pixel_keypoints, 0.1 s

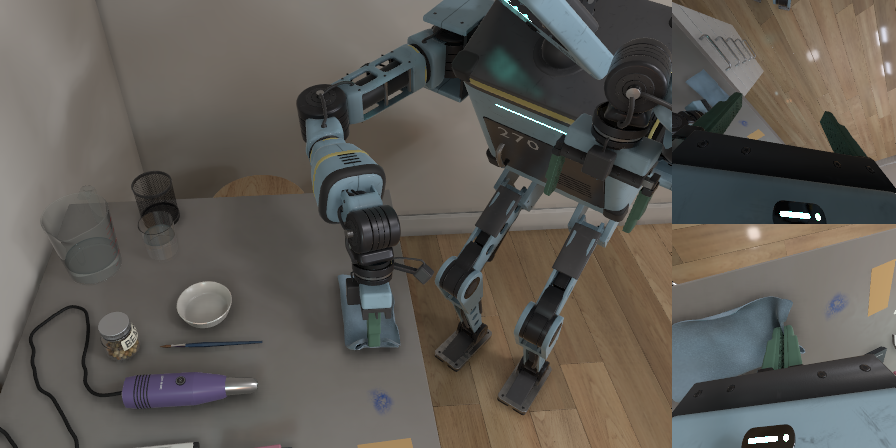R 65 197 1073, 3 91 42, 5 42 -91, 3. L 365 -29 891, 0 72 69, 75 46 -47, 110. Camera 917, 0 -72 -69

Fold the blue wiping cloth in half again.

R536577500536663498537672502 L776368500
